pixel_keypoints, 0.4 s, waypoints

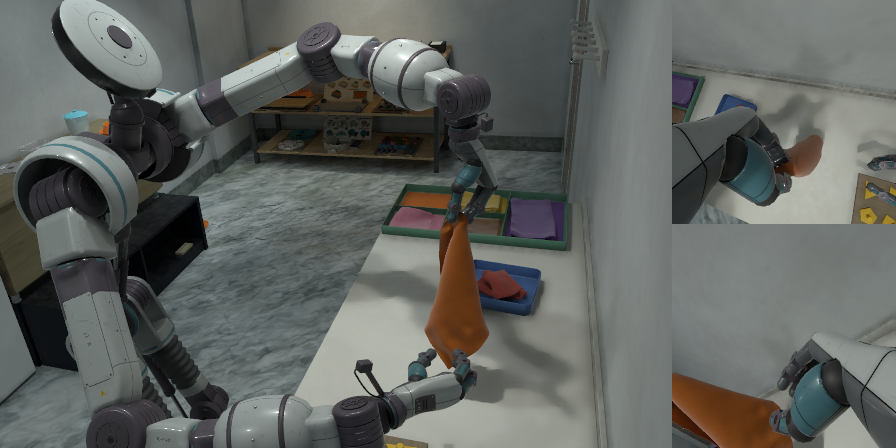R 216 267 1219, 30 -33 90, 95 7 -30, 30, tips 21 32 154, 30 83 154, 6 83 154. L 257 -15 1303, -45 89 10, -77 -33 -55, 0, tips 20 -52 151, 29 -69 154, 6 -68 153. Base. Camera 1024, -7 -89 -45

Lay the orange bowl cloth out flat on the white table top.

R597749500592694501620700500t500500500i500500500m500500500 L637406493614484502623487498t502494498i500505498m500500500 B500500500
